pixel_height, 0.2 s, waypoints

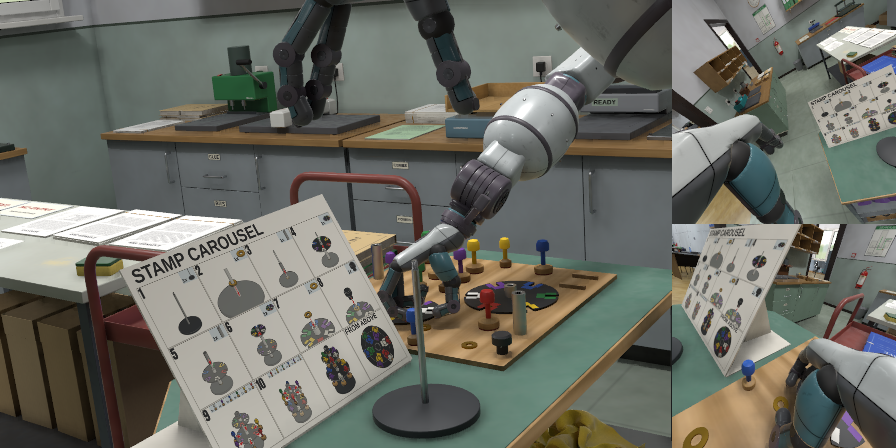R 93 567 1501, -4 93 -37, -99 1 12, 21, tips 24 29 133, 25 88 135, 8 55 93. L 32 101 816, 0 100 0, 93 0 -37, 119, tips 21 14 152, 30 -130 154, 6 -130 154. Base. Camera 590, -2 25 97, 100 10 0

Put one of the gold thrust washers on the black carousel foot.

R422329006501500500499t500500500i500500499m500500499 L383097489500500500500 B500500500
